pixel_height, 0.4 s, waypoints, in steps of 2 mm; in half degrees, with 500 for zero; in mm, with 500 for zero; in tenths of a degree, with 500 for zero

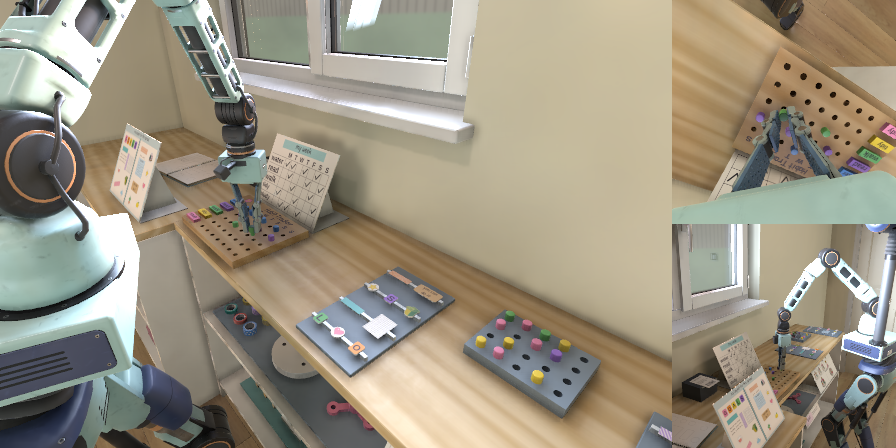R -220 451 843, -1 100 1, -100 -1 9, 14. Base. Camera 1281, -1 48 88, 100 2 0

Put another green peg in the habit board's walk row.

R251229406500499499494 B500500500
